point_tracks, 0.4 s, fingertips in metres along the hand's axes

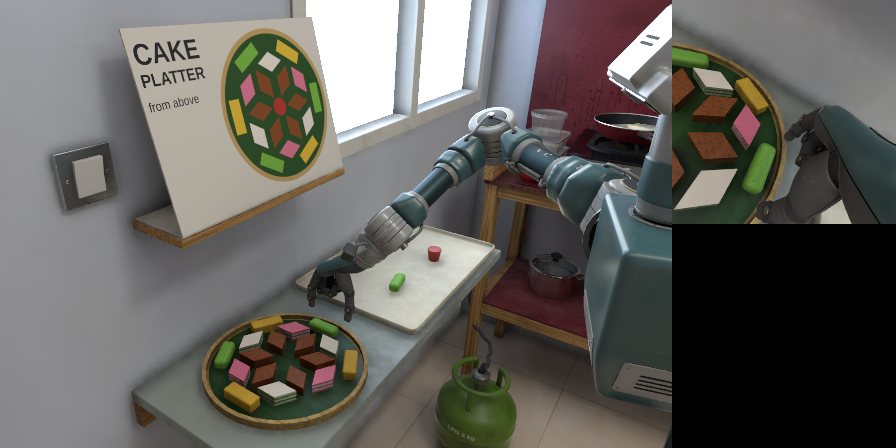R -14 175 1065, -10 95 28, -81 -24 54, 52, tips 15 1 124, 15 93 126, 6 43 74, -10 41 66, -21 40 59. Base. Camera 666, 1 -91 -42
0: (334.3, 253.1, 1.031)
1: (342.6, 313.0, 1.045)
2: (314.8, 301.5, 1.084)
3 thumb: (0.015, 0.001, 0.124)
4 index: (0.015, 0.093, 0.126)
5 middle: (0.006, 0.043, 0.074)
6 ring: (-0.010, 0.041, 0.066)
7 little: (-0.021, 0.040, 0.059)
base: (0.000, 0.000, 0.000)

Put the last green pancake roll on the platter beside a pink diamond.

0: (349.4, 243.9, 1.057)
1: (354.5, 303.1, 1.069)
2: (332.2, 289.5, 1.119)
3 thumb: (0.015, 0.000, 0.124)
5 middle: (0.006, 0.043, 0.073)
